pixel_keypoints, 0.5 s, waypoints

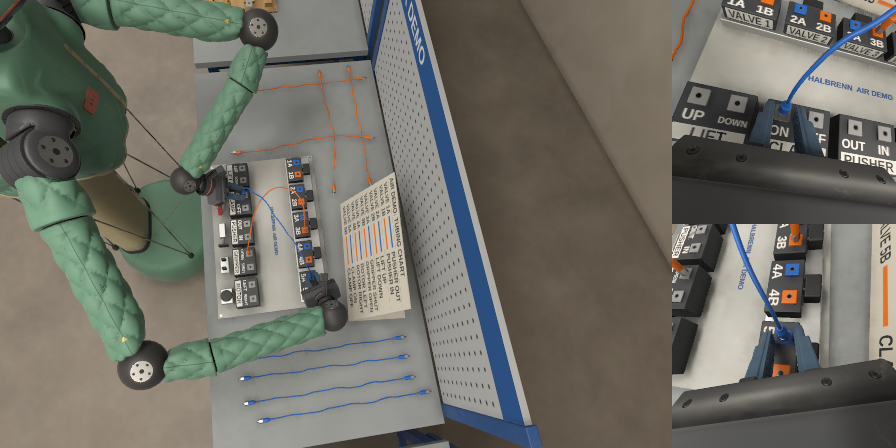R -78 178 1387, -33 -41 85, 91 -36 18, 24. L -330 -107 1464, 66 13 74, 15 94 -30, 24. Base. Camera 2295, 6 -32 -95

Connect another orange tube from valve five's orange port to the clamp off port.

R488613489471585491482579489 L370440492402460492401442492 B500500500
